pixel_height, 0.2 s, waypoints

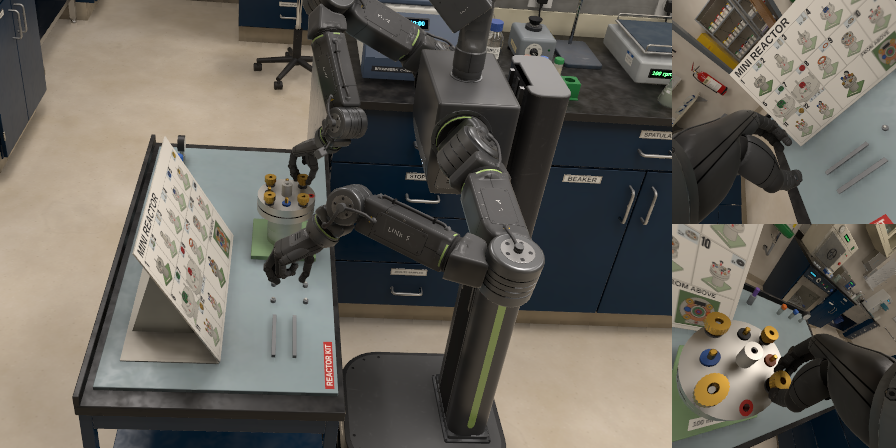R 5 976 1570, 0 100 0, -80 0 60, 18, tips 12 25 104, 20 54 105, 6 56 105, -9 36 47, -18 35 43. L -9 940 1162, 0 100 0, 100 0 4, 33, tips 12 -17 104, 20 -62 106, 5 -62 105, -8 -34 55, -18 -33 50. Base. Camera 1146, 5 57 82, 100 -8 0

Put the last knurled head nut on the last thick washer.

R302177170500563500486t502511497i498492497m500492497r500499500l500500500 L288275207500501500499t500500500i500500500m501501500l500500500 B500500500
